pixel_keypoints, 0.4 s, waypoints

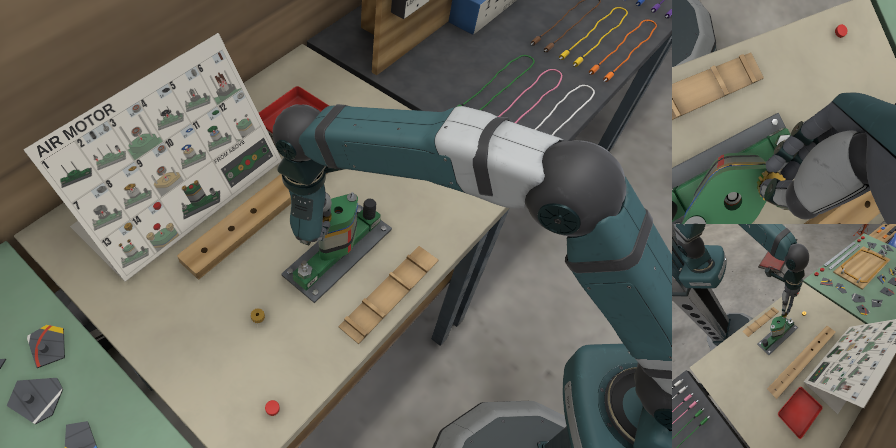R -21 -10 980, 22 0 97, -29 96 6, 8, tips 15 36 123, 21 57 125, 4 61 125. Base. Camera 964, 0 -58 -82

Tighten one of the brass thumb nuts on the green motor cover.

R438448536487482501479491507t500502499i499496499m500497499 B500500500
